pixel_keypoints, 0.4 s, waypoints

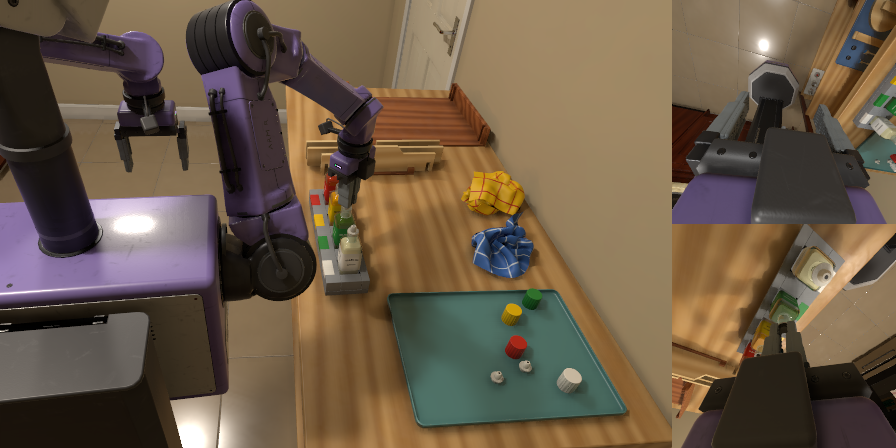R 25 -54 1037, -8 75 65, -62 48 -63, 11. L -351 -120 945, -8 76 65, 98 -5 19, 94. Base. Camera 801, 8 -76 -65

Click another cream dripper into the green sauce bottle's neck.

R515399509513465505507471511 L311324500
